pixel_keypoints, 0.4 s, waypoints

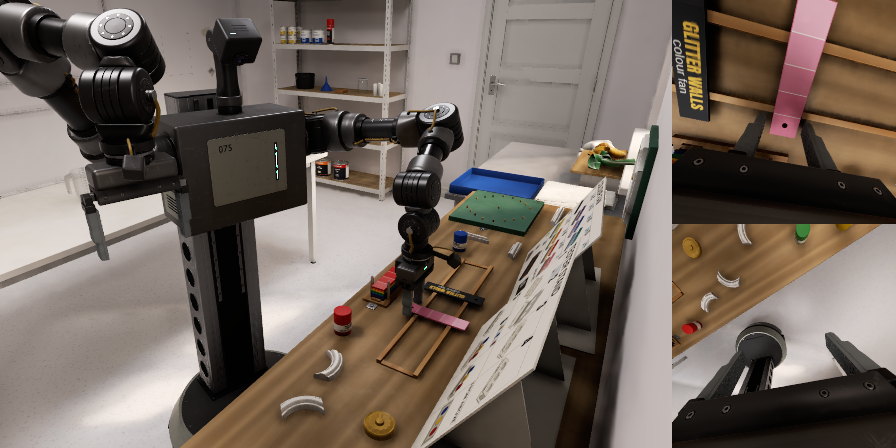R -284 23 675, 0 92 40, -77 25 -58, 110. L 182 190 1068, 0 92 40, -55 33 -76, 50. Base. Camera 622, 0 -92 -40

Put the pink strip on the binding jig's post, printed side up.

R296405500 L579552501572625511579613491 B500500500
